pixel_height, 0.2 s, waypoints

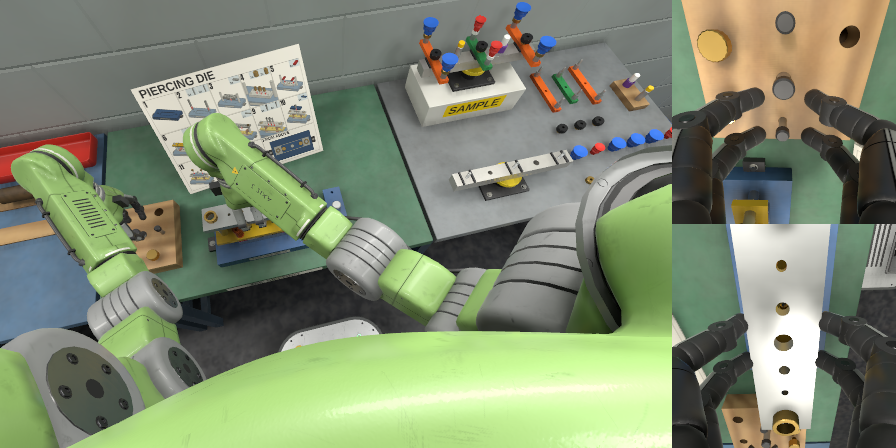R -195 675 320, 0 100 0, 23 0 -97, 52, tips 19 -34 146, 18 34 146, -18 34 146, -18 -34 146. L -500 727 298, 0 100 0, -23 0 97, 31, tips 18 24 147, 18 -24 147, -18 -24 147, -18 24 146. Base. Head -13 67. Camera 832, 0 92 39, 100 0 0

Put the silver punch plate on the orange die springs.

R251208160500500500485t500523493i500467489m500467489r500533489 L133226105500500500501t500499500i500501499m500501500r500500500 E500500
